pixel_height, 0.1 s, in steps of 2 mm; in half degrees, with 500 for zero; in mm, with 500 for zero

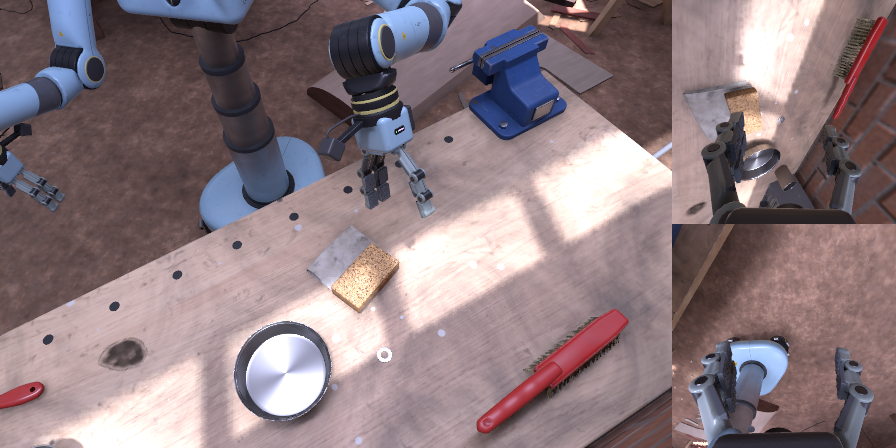R -752 796 603, 0 100 0, -96 0 28, 104. L 44 578 387, 20 85 -49, 64 -50 -59, 85. Camera 1626, -8 85 53, 100 9 0

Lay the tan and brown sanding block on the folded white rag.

done
